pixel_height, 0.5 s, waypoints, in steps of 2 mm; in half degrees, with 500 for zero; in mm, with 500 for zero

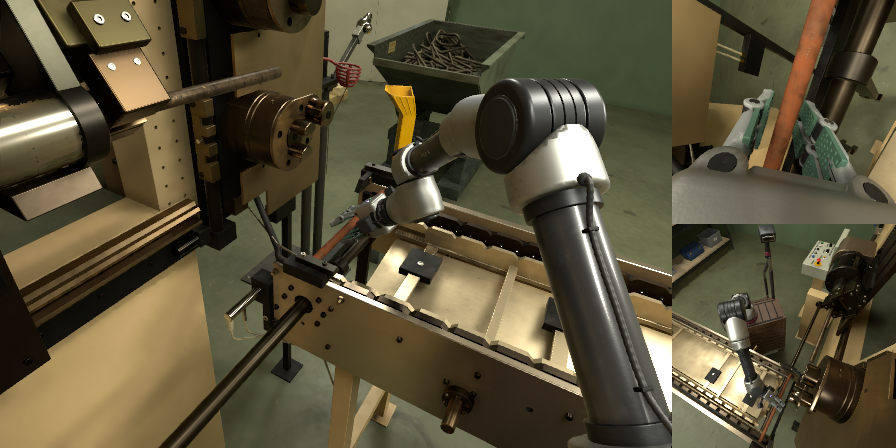R 60 583 871, -55 65 52, 57 75 -32, 36. Camera 1486, 3 55 83, 100 -6 0

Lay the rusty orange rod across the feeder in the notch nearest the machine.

R358221465500499500500
